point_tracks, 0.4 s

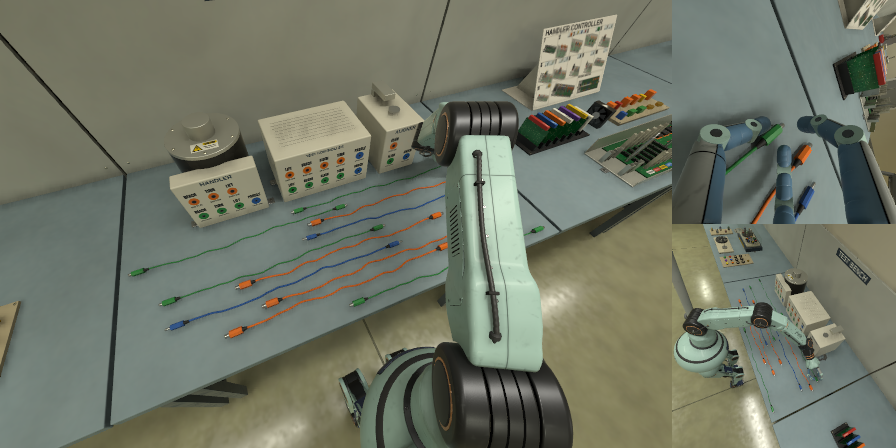R 430 -247 944, 66 1 75, 73 24 -65, 36, tips 0 -26 146, 22 13 146, -22 13 146. Base. Head -22 55. Camera 669, 0 -57 -82
0: (442.0, 147.3, 0.854)
1: (446.1, 154.2, 0.962)
2: (461.9, 155.2, 0.926)
3: (0.000, -0.026, 0.146)
4: (0.022, 0.013, 0.146)
5: (-0.022, 0.013, 0.146)
base: (0.000, 0.000, 0.000)
head: (-0.385, 0.961)

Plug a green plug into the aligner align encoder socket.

0: (441.5, 148.5, 0.858)
1: (445.6, 155.2, 0.966)
2: (461.3, 156.3, 0.930)
4: (0.022, 0.013, 0.147)
5: (-0.022, 0.013, 0.147)
